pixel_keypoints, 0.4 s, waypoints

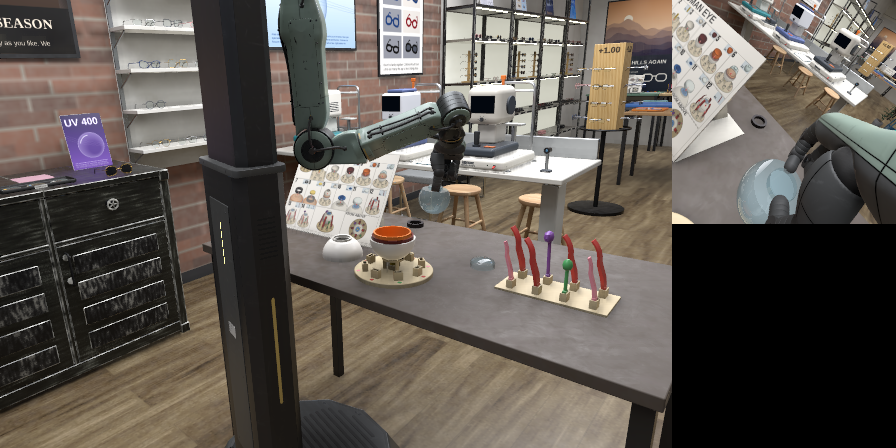R 278 -94 1359, -7 94 34, 29 -31 90, 18, tips 23 30 129, 24 81 131, 8 54 76, -14 51 68. Base. Camera 1314, -4 -96 -29

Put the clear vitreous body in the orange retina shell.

R577391443572461448576459437t501515494i502485494m500500500r500499500 B500500500
